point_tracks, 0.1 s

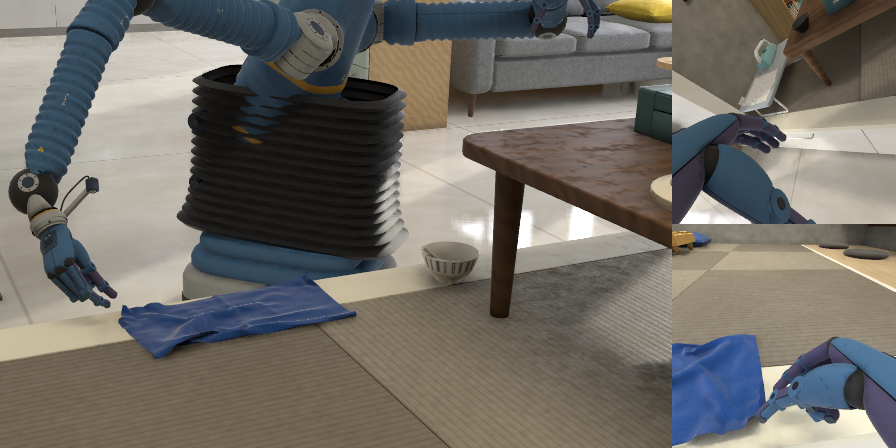R -407 127 1784, 61 73 30, -3 40 -92, 7, tips 17 26 144, 15 62 142, 6 34 81, -9 31 70. L 543 -467 2426, -2 95 32, -94 -13 31, 116, tips 15 27 139, 23 -111 142, 6 -111 142, -10 -112 137. Camera 749, 2 -95 -32
0: (58.6, 245.9, 1.748)
1: (107.6, 291.2, 1.797)
2: (104.0, 298.3, 1.772)
3: (0.017, 0.026, 0.144)
4: (0.015, 0.062, 0.142)
5: (0.006, 0.034, 0.081)
6: (-0.009, 0.031, 0.070)
10: (565.0, -21.4, 2.388)
11: (531.9, 27.6, 2.447)
12: (589.0, 31.5, 2.405)
13: (0.015, 0.027, 0.139)
14: (0.023, -0.111, 0.142)
15: (0.006, -0.111, 0.142)
16: (-0.010, -0.112, 0.137)

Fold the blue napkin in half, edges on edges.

0: (66.5, 242.4, 1.758)
1: (112.4, 291.5, 1.799)
2: (106.8, 298.5, 1.775)
3: (0.016, 0.020, 0.143)
5: (0.006, 0.034, 0.082)
6: (-0.009, 0.031, 0.071)
10: (565.2, -21.3, 2.388)
11: (531.9, 27.7, 2.447)
12: (589.1, 31.6, 2.405)
